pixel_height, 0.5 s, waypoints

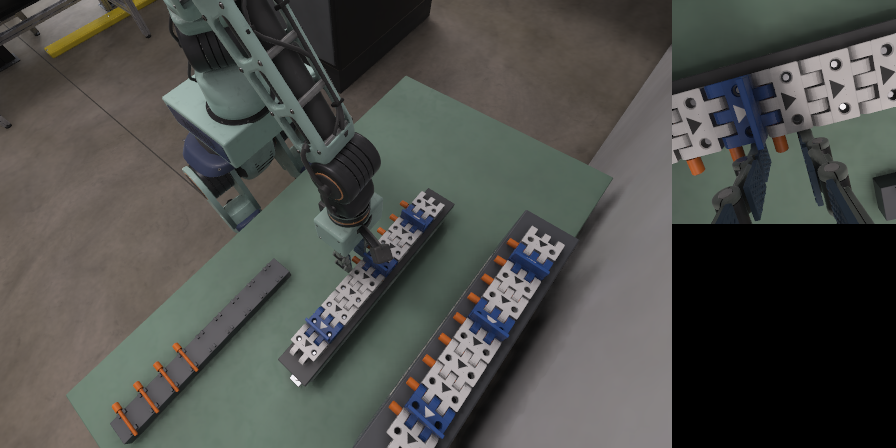R -16 627 261, 0 100 0, -66 0 -75, 30. Base. Camera 708, -7 88 47, 100 8 0

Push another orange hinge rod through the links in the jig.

R341249107500500500500 B500500500
